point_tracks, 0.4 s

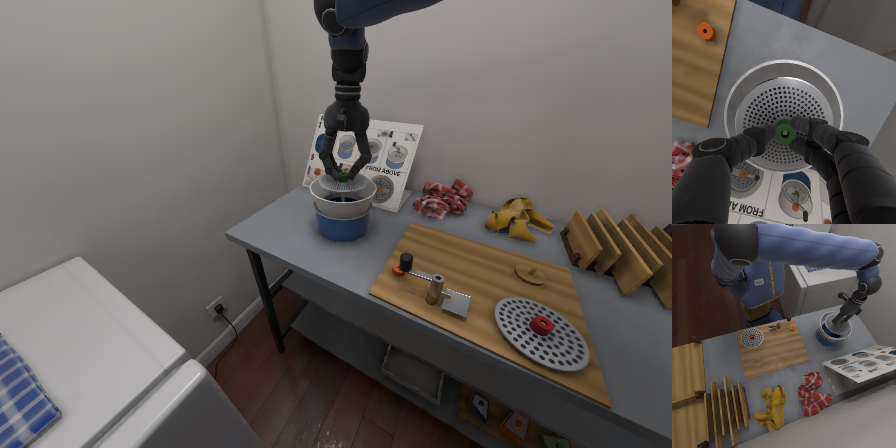R 22 -144 621, -2 82 57, -97 -17 20, 16, tips 0 -21 176, 15 17 178, -15 17 178. Base. Head 15 35. Camera 427, 0 -82 -58
0: (345.2, 124.6, 0.552)
1: (349.3, 171.8, 0.617)
2: (336.8, 170.2, 0.624)
3: (0.000, -0.021, 0.176)
4: (0.015, 0.017, 0.178)
5: (-0.015, 0.017, 0.178)
base: (0.000, 0.000, 0.000)
head: (0.263, 0.612)

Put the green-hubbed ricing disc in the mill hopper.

0: (345.0, 128.9, 0.559)
1: (346.5, 174.9, 0.625)
2: (339.2, 174.0, 0.629)
3: (0.000, -0.003, 0.169)
4: (0.015, 0.001, 0.171)
5: (-0.015, 0.003, 0.173)
